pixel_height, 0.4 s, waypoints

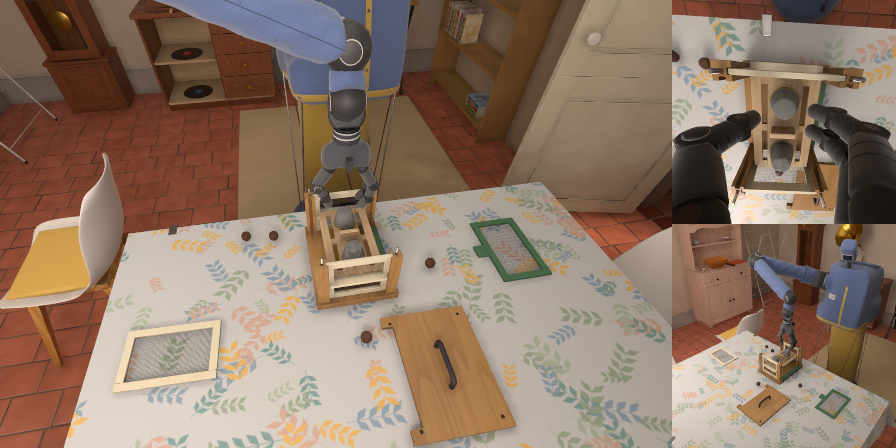R 22 597 644, 0 100 0, 99 0 17, 61, tips 0 -43 176, 15 41 178, -15 41 178. Base. Camera 785, 0 73 68, 100 0 0

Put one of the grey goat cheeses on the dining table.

R344201177500500500499t500500500i500500500m500500500
